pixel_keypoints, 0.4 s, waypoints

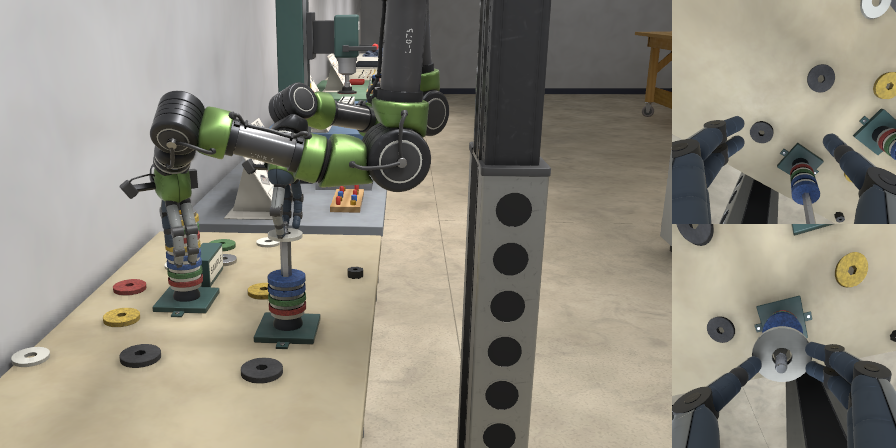R -98 3 1391, 1 96 29, 23 -28 93, 46, tips 0 -33 145, 12 31 146, -12 30 147. L -271 40 1217, 1 96 30, -45 -26 86, 84, tips 0 51 146, 12 -50 147, -12 -50 147. Base. Camera 631, -1 -96 -29

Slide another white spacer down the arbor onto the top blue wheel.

R448442509446537514454525504t500512497i500493499m500488498 L336432500334520502350548498t500500500i500500500m500501500 B500500500
